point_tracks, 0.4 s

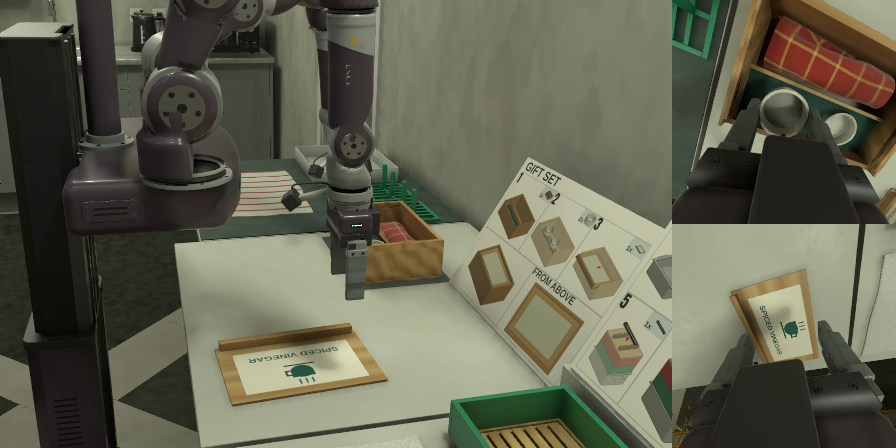R 17 86 1134, -2 94 35, 23 35 -91, 85. L 52 -36 1626, 22 87 45, 45 32 -83, 61. Base. Camera 1486, 2 -94 -35
0: (348.0, 205.7, 1.092)
1: (338.2, 264.5, 1.182)
2: (354.5, 292.2, 1.086)
10: (347.0, 159.0, 1.572)
11: (366.9, 212.8, 1.592)
12: (349.9, 201.8, 1.660)
base: (0.000, 0.000, 0.000)

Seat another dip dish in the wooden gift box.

0: (347.6, 205.6, 1.092)
1: (337.8, 264.4, 1.181)
2: (354.1, 292.2, 1.086)
10: (346.3, 164.4, 1.574)
11: (365.1, 217.3, 1.598)
12: (350.2, 207.5, 1.657)
